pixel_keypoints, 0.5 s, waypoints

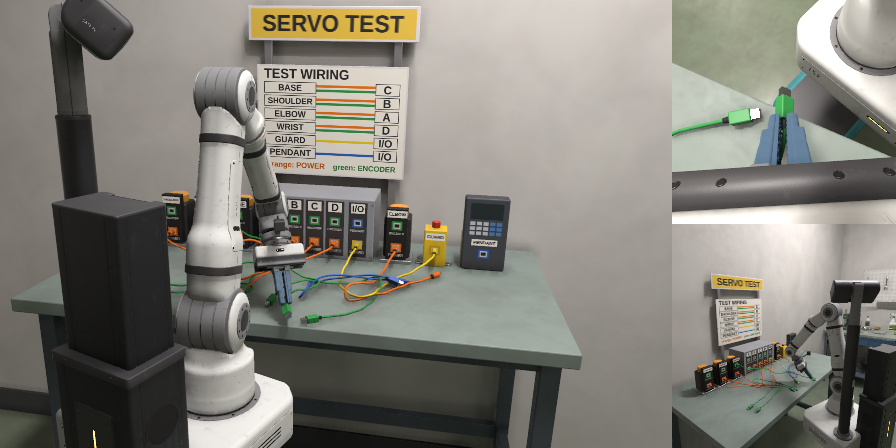R -113 166 1264, 17 93 -33, -95 7 -31, 5. Base. Camera 557, 2 -96 -27

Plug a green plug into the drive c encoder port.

R441530522451604522443605524 B500500500
